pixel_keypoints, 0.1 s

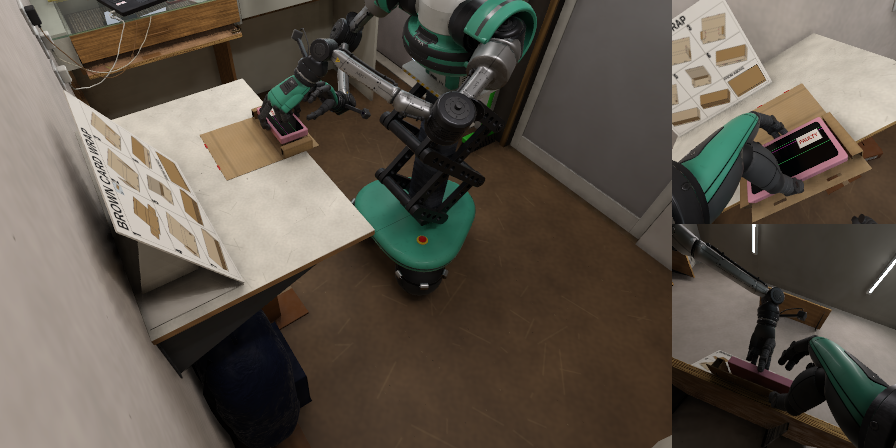R -75 -331 1237, -58 63 -52, -1 -64 -77, 43, tips 15 18 125, 23 76 125, 6 75 125, -10 40 67, -21 39 60. L -145 -278 1145, -11 50 86, 86 -39 33, 72, tips 15 -1 125, 23 -88 126, 6 -89 125, -10 -42 56, -22 -42 51. Base. Camera 1694, -1 -64 -77

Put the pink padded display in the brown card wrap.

R497296500t500500500l500500500 L444297510457342507431355511t502469499i499517499m499515498r500500500l501501501
